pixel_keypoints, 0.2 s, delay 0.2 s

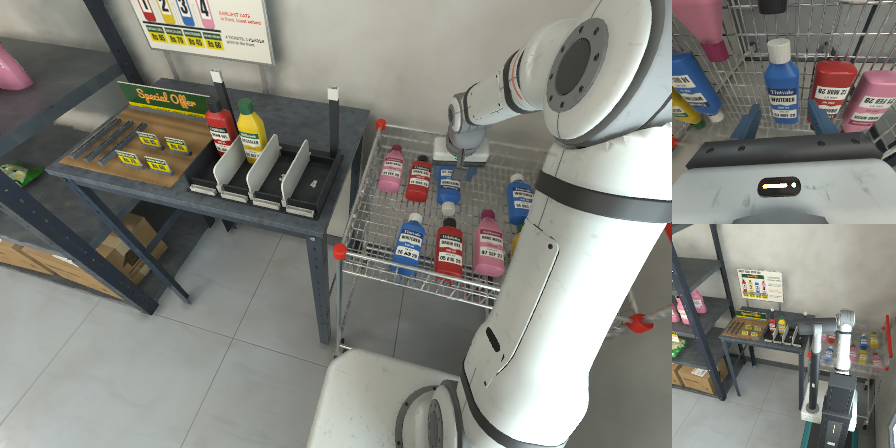R 293 -124 755, 19 37 91, -97 -9 24, 67. Base. Camera 1413, 0 -61 -79

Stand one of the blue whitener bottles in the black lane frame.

R621398539
